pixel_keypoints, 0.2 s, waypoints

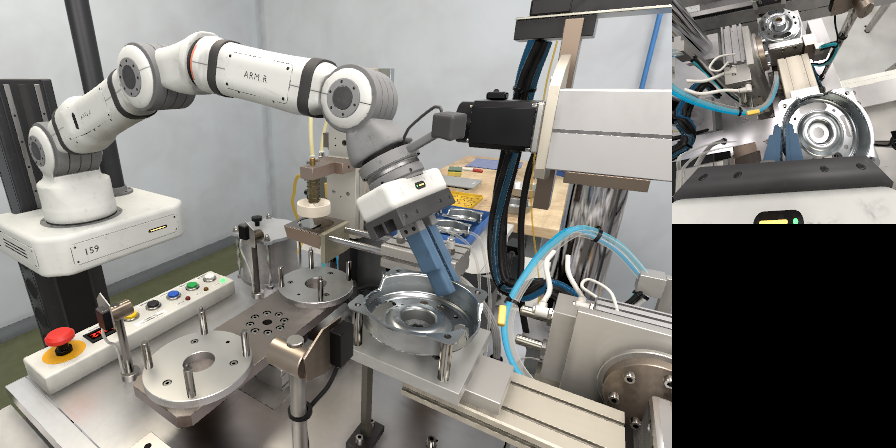R 119 63 427, 41 91 -7, -67 25 -70, 4. Camera 1316, 0 -94 -34

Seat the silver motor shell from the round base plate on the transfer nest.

R561441504610584500602593508
